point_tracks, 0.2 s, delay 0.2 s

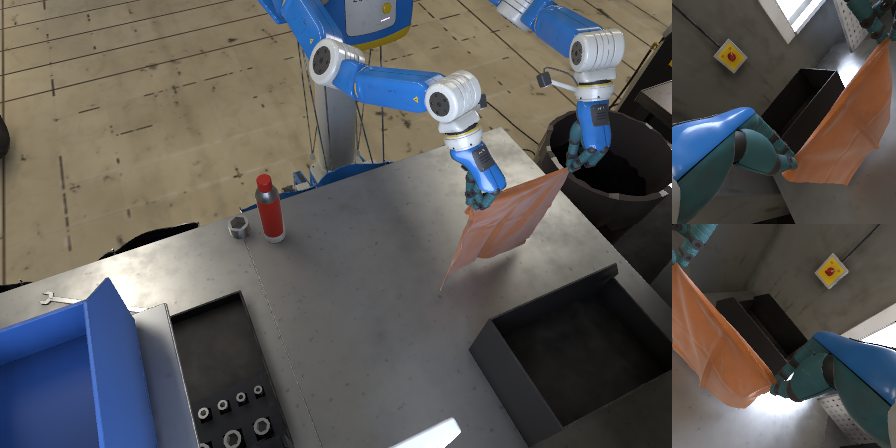R 271 -41 877, 0 58 82, 58 67 -47, 0, tips 14 37 125, 17 51 126, 7 46 63. L 489 -122 931, 1 58 81, -20 -80 57, 0, tips 14 -40 125, 17 -52 126, 7 -45 63. Base. Camera 999, -1 -58 -82
0: (491.4, 159.4, 0.779)
1: (470.4, 198.7, 0.882)
2: (477.8, 205.4, 0.873)
3: (0.014, 0.037, 0.125)
4: (0.017, 0.051, 0.126)
5: (0.007, 0.046, 0.063)
10: (598.9, 119.5, 0.833)
11: (569.4, 160.5, 0.937)
12: (574.3, 167.5, 0.926)
13: (0.014, -0.040, 0.125)
14: (0.017, -0.052, 0.126)
15: (0.007, -0.045, 0.063)
base: (0.000, 0.000, 0.000)

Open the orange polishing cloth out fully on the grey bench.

0: (489.0, 159.4, 0.786)
1: (468.4, 198.6, 0.888)
2: (475.8, 205.2, 0.879)
3: (0.018, 0.064, 0.115)
4: (0.022, 0.027, 0.114)
5: (0.007, 0.045, 0.063)
10: (596.3, 120.3, 0.840)
11: (567.3, 160.9, 0.943)
12: (572.1, 167.9, 0.932)
13: (0.017, -0.064, 0.115)
14: (0.020, -0.030, 0.116)
